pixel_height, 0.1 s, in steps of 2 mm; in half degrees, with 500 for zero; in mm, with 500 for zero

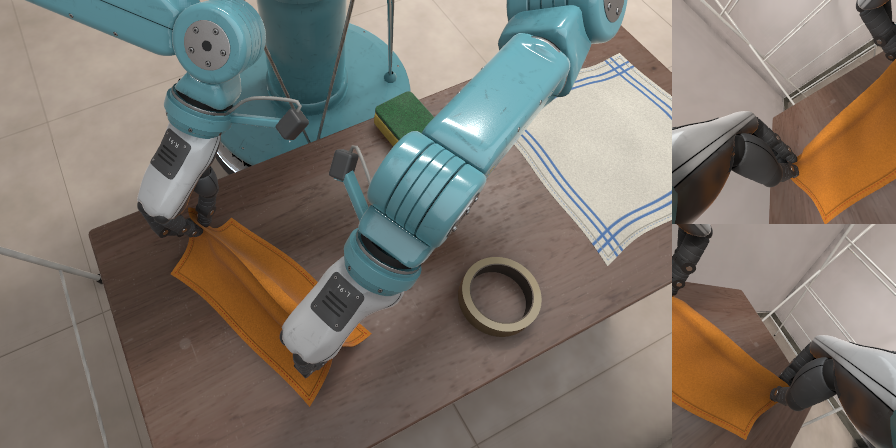R -160 521 269, 0 100 0, -67 0 -74, 0, tips 14 36 125, 17 50 125, 5 49 125. L -13 522 132, 0 100 -1, 68 0 73, 0, tips 15 -35 125, 21 -49 125, 5 -48 125. Camera 1099, 0 89 46, 100 0 0

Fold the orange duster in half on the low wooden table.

R183223301500500500500t503522492i502486494m500494497 L314347301500500500501t502477491i498516493m500507496
